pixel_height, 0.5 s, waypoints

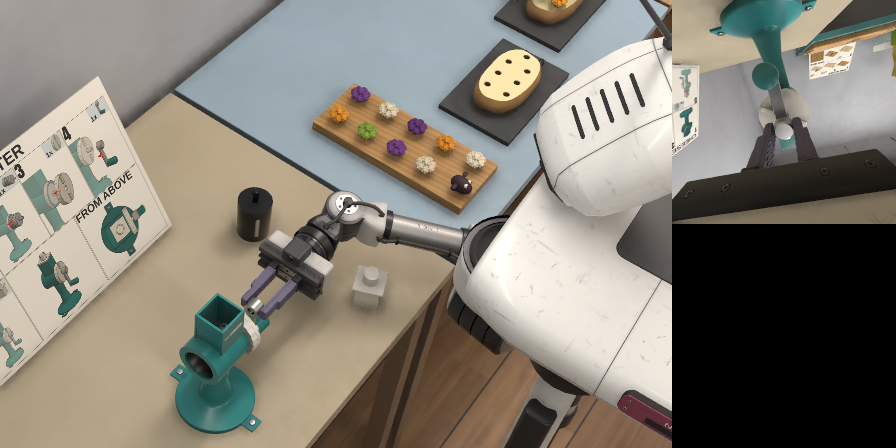R 36 1382 969, -57 0 -82, 82 0 -57, 25. Base. Camera 1532, 9 77 63, 99 -11 0

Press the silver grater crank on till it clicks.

R253307150500500500490 B500500500
